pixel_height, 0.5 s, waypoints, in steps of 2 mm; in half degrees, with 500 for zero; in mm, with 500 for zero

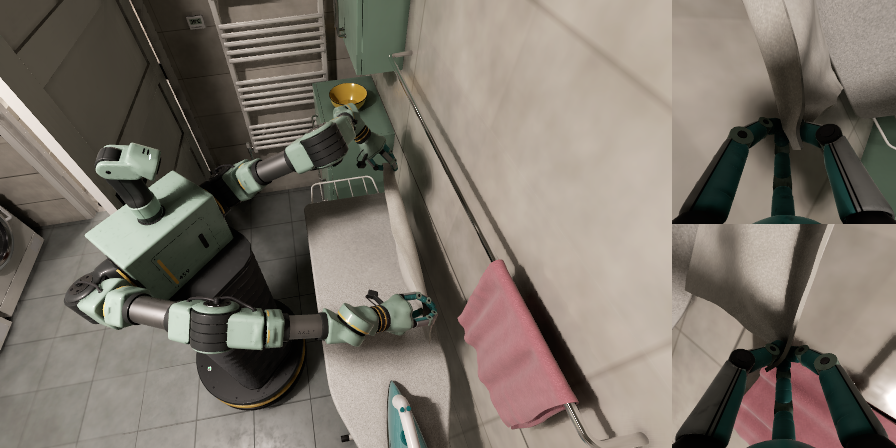R 197 831 347, 83 45 33, 45 -89 7, 0, tips 0 -6 148, 0 9 146, -9 4 148. L 156 832 856, 64 74 -19, -77 63 -13, 0, tips 0 8 147, 5 -7 147, -6 -6 148. Camera 2005, -4 80 60, 100 4 0

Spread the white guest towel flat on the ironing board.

R425309581500500501539t500529480i474477473m535480468 L389169582500500500540t500471480i469522470m534522468
